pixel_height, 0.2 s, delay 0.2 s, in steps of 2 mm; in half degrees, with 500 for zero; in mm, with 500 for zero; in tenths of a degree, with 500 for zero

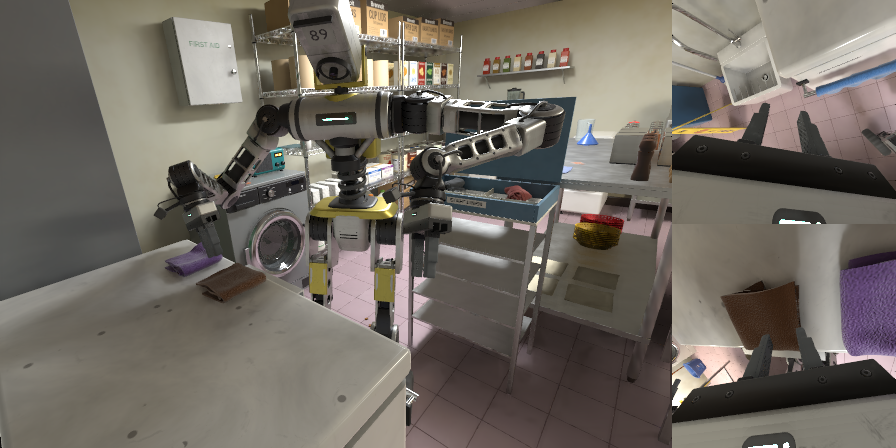R -336 342 782, 28 93 -26, -68 38 63, 34. L 145 312 565, -15 87 -47, -24 43 87, 40. Base. Camera 1266, -2 34 94, 100 6 0

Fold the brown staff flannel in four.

R216263446514500515500 L422270477500500500500 B500500500
